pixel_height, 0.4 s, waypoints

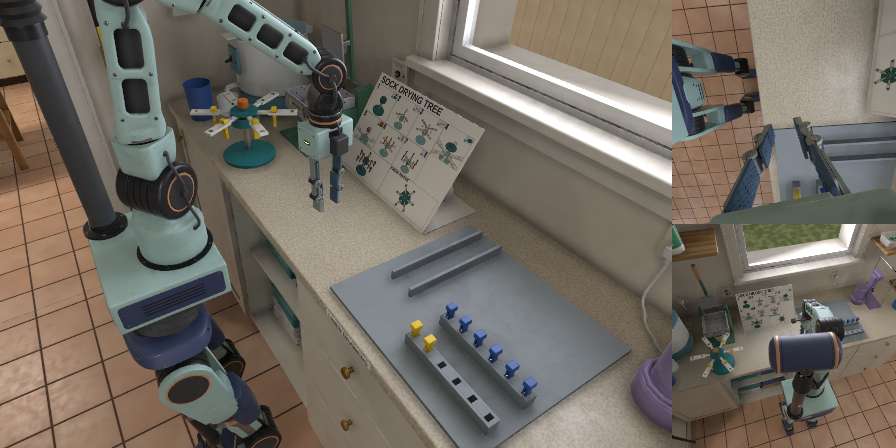R -23 596 826, 0 100 0, 74 0 67, 36. Base. Camera 793, 0 63 78, 100 0 0

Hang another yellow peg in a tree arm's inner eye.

R370238184500520499500 B500500500
